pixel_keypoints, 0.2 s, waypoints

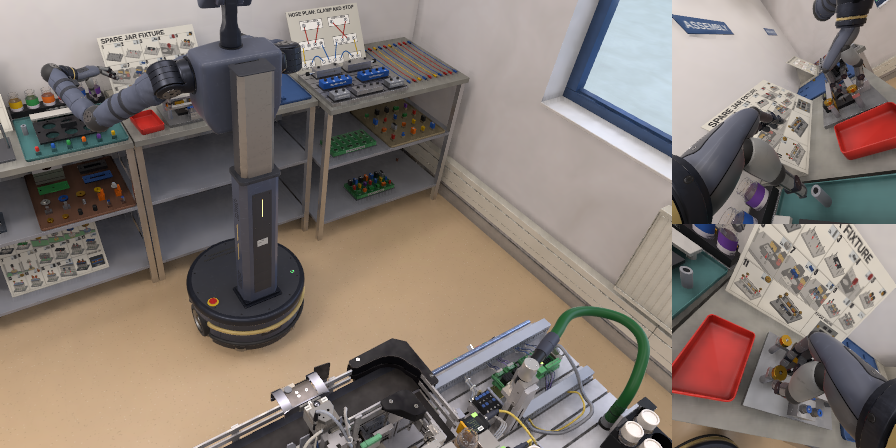R -698 -505 2270, -7 75 66, -41 -62 67, 13, tips 14 28 124, 15 66 126, 7 45 69, -10 42 62, -21 41 55. L -938 -555 2217, 26 42 87, -60 78 -20, 96, tips 15 12 123, 21 -106 124, 4 -106 125, -13 -107 122, -28 -104 102. Base. Camera 1247, 8 -75 -65

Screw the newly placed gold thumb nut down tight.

R329278500334322498332314502t494497500i505502500m500500499r500500500l500500500 L251267500 B500500500
